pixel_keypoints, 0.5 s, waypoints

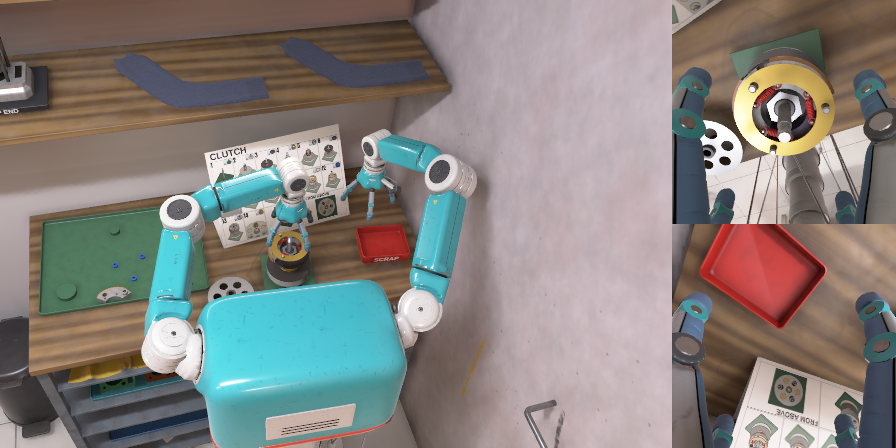R 94 -73 1880, -9 65 75, -100 -5 -8, 126, tips 0 -73 123, 72 0 123, 0 72 123, -72 0 123. L -125 19 1754, -9 65 75, 76 -45 48, 126, tips 0 71 124, 73 0 123, 0 -71 124, -74 0 123. Base. Camera 1555, 9 -65 -75

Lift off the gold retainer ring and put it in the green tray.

Ri500500500r500500500 L455475514472502512433536514t500496500i495500500m500503500r505500500 B500500500
